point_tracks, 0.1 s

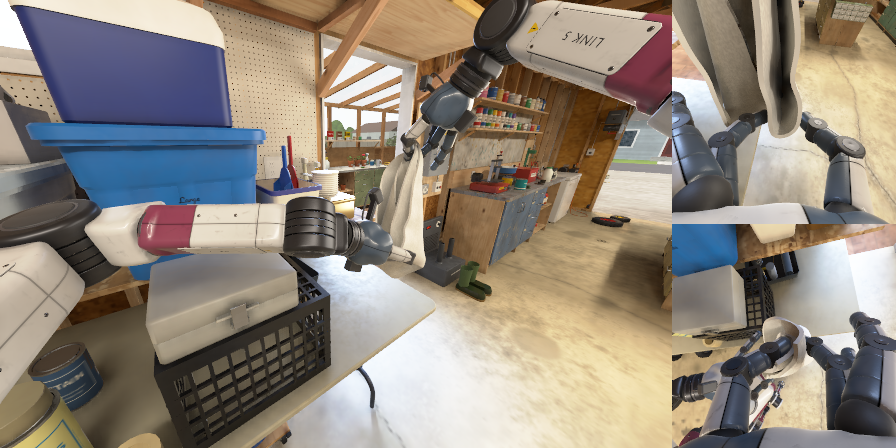R 161 -150 494, -40 58 71, 83 -9 54, 0, tips 0 0 139, 23 79 144, 0 17 147, -23 78 145. L 126 55 469, 69 21 69, 64 27 -72, 30, tips 0 25 145, 23 -103 129, 0 -23 146, -23 -103 129. Head 9 20. Camera 1432, 0 -94 -35
0: (449.5, 102.9, 0.409)
1: (404.9, 154.8, 0.489)
2: (410.8, 155.5, 0.499)
3: (0.000, 0.000, 0.139)
4: (0.023, 0.079, 0.144)
5: (0.000, 0.017, 0.147)
6: (-0.023, 0.078, 0.145)
10: (359.8, 240.4, 0.386)
11: (405.5, 253.5, 0.451)
12: (385.6, 245.1, 0.487)
13: (0.000, 0.025, 0.145)
14: (0.023, -0.103, 0.129)
15: (0.000, -0.023, 0.146)
16: (-0.023, -0.103, 0.129)
head: (0.157, 0.355)

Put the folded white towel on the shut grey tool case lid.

0: (449.6, 102.7, 0.409)
1: (404.9, 154.6, 0.488)
2: (410.9, 155.3, 0.499)
3: (0.000, 0.010, 0.133)
4: (0.023, 0.078, 0.144)
5: (0.000, 0.002, 0.141)
10: (359.8, 240.4, 0.386)
11: (403.8, 252.8, 0.454)
12: (387.1, 245.8, 0.484)
13: (0.000, 0.020, 0.145)
15: (0.000, -0.019, 0.146)
